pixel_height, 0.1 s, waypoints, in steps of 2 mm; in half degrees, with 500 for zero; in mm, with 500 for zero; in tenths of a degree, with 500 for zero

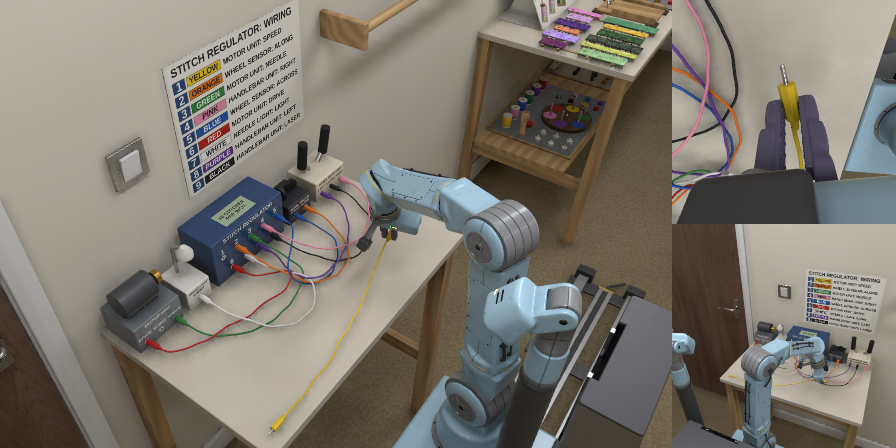R 112 992 1056, 11 96 25, 93 -1 -36, 11. Base. Camera 1939, 0 67 74, 100 1 0

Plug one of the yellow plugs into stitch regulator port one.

R347215487500452501489 B500500500
